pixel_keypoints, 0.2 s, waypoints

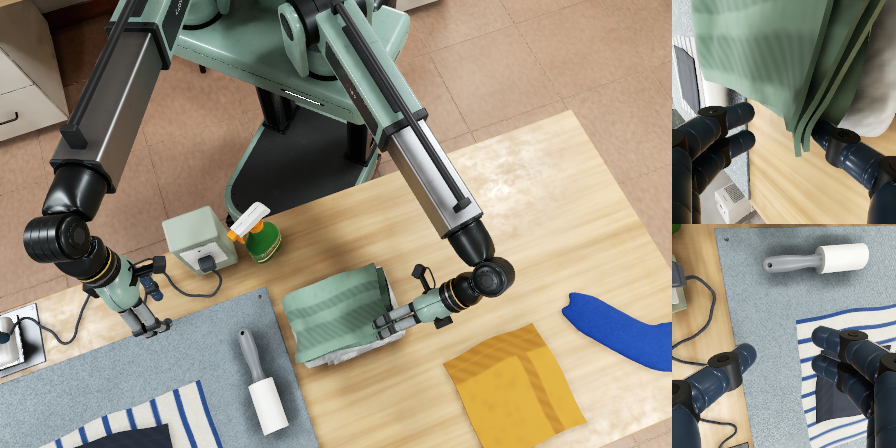R -304 145 863, 24 52 82, 29 77 -57, 40, tips 0 -29 146, 12 28 146, -12 28 146. L 108 208 1017, -68 48 56, 65 2 76, 41, tips 0 29 145, 12 -29 146, -12 -29 147. Camera 2008, -2 -34 -94

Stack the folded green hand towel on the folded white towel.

Rt500500500i500500500m500500500 L594621494560651500543657509t500496500i500505500m500504500
